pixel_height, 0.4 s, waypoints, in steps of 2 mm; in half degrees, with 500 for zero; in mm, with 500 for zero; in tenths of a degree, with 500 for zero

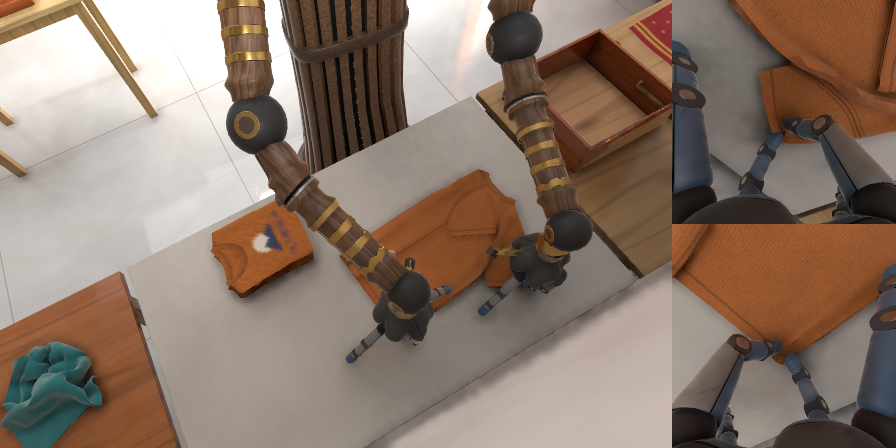R 79 1077 227, 0 100 0, 56 0 -83, 14, tips 0 -18 178, 146 0 158, 0 15 179, -146 0 158. L 393 1076 342, 0 100 0, -61 0 79, 9, tips 0 14 179, 143 0 160, 0 -15 179, -146 0 157. Base. Camera 1855, -7 90 42, 100 7 0

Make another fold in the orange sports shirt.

R397322388500500500494t500497501i501500500m500490501r500500500 L519274388500500500491t500492500i503500497m500508500r500500500 B500500500
